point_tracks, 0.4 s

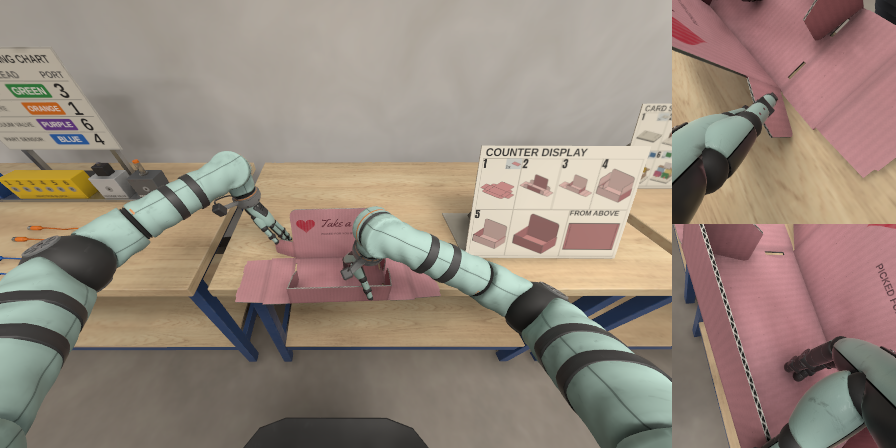R 53 146 542, 19 89 42, -46 -29 84, 81, tips 13 -9 103, 17 89 104, 4 90 105. L -219 36 619, -45 67 59, -88 -26 -39, 25, tips 46 -87 63, 22 -121 81, 3 -129 85. Base. Head 0 37. Camera 1375, 0 -72 -70
0: (348.7, 241.0, 0.492)
1: (369.2, 295.1, 0.500)
2: (346.7, 273.3, 0.585)
3: (0.013, -0.009, 0.103)
4: (0.017, 0.089, 0.104)
5: (0.004, 0.090, 0.105)
10: (267.8, 204.8, 0.549)
11: (247.3, 234.0, 0.611)
12: (263.8, 237.9, 0.628)
13: (0.046, -0.087, 0.063)
14: (0.022, -0.121, 0.081)
15: (0.003, -0.129, 0.085)
base: (0.000, 0.000, 0.000)
head: (0.002, 0.649)

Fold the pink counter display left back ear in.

0: (347.9, 243.7, 0.505)
1: (368.7, 296.9, 0.508)
2: (346.6, 276.5, 0.594)
3: (0.012, -0.002, 0.105)
4: (0.017, 0.090, 0.104)
5: (0.005, 0.112, 0.098)
10: (257.6, 218.6, 0.513)
11: (236.9, 249.4, 0.573)
12: (255.1, 252.5, 0.591)
13: (0.046, -0.088, 0.063)
14: (0.023, -0.122, 0.080)
